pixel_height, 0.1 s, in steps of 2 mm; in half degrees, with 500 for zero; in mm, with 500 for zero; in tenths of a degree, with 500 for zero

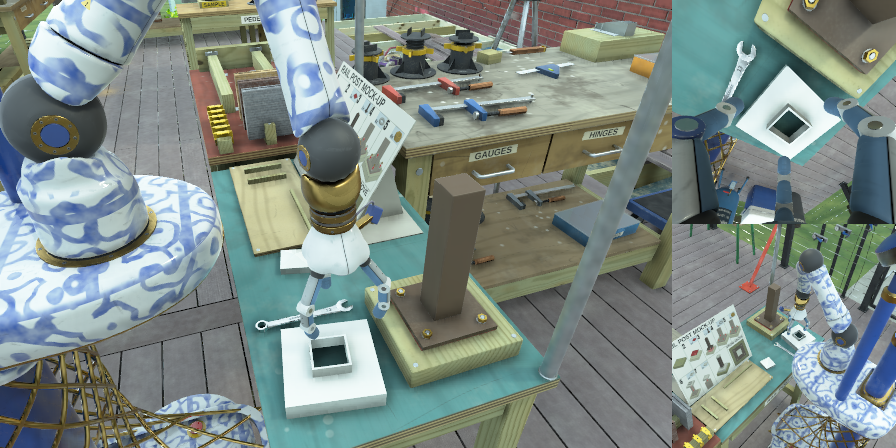R -4 484 482, 3 100 -2, 35 -3 -94, 100, tips 0 -58 146, 50 29 147, -50 29 147. Base. Camera 1349, -1 57 82, 100 2 0

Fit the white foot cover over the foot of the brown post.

R328313431498524503499t500499500i500500500m500500500 B500500500
